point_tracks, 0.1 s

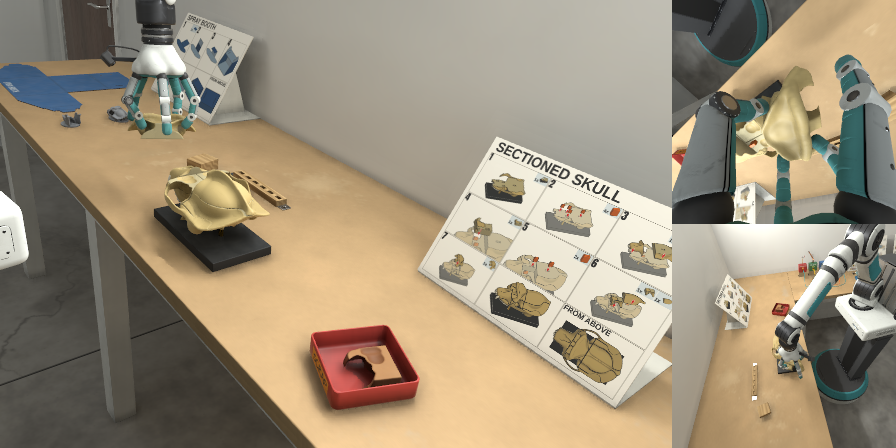R -352 -209 1134, -4 94 34, 77 -18 61, 71, tips 0 -42 146, 89 -29 145, 25 35 146, -27 36 147, -89 -29 145. Base. Camera 1461, 11 -88 -46
0: (157.8, 58.4, 1.094)
1: (139.5, 121.5, 1.107)
2: (182.6, 118.4, 1.162)
3: (0.000, -0.042, 0.146)
4: (0.089, -0.029, 0.145)
5: (0.025, 0.035, 0.146)
6: (-0.027, 0.036, 0.147)
7: (-0.089, -0.029, 0.145)
base: (0.000, 0.000, 0.000)

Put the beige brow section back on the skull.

0: (171.2, 62.1, 1.070)
1: (158.5, 126.9, 1.085)
2: (192.2, 122.6, 1.137)
3: (0.000, -0.034, 0.144)
5: (0.018, 0.031, 0.144)
6: (-0.018, 0.029, 0.145)
7: (-0.090, -0.029, 0.145)
